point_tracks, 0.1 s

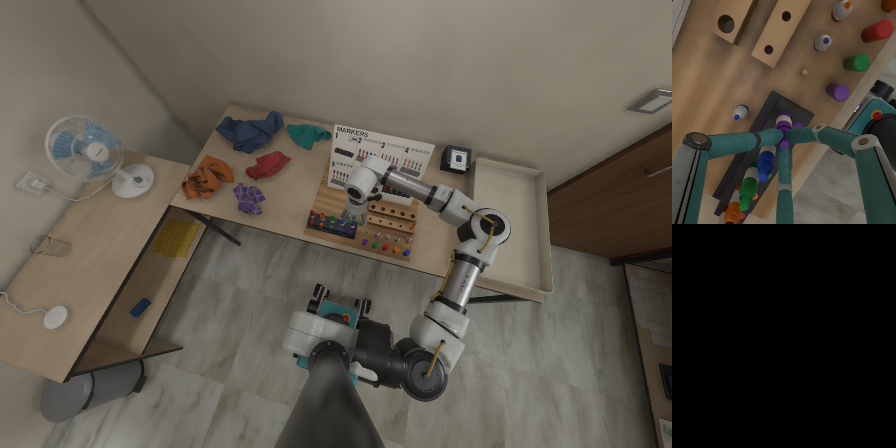R 73 -14 946, 0 36 93, -26 90 -35, 4, tips 0 -8 198, 7 5 198, -7 5 198. Base. Camera 998, 0 -36 -93
0: (354.6, 207.7, 0.834)
1: (353.0, 217.2, 0.950)
2: (351.7, 222.3, 0.941)
3: (0.000, -0.008, 0.198)
4: (0.007, 0.005, 0.198)
5: (-0.007, 0.005, 0.198)
base: (0.000, 0.000, 0.000)

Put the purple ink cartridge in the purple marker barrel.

0: (354.4, 208.0, 0.836)
1: (353.7, 214.3, 0.957)
2: (350.7, 225.7, 0.938)
3: (0.000, 0.014, 0.189)
4: (-0.024, -0.014, 0.181)
5: (0.024, -0.013, 0.180)
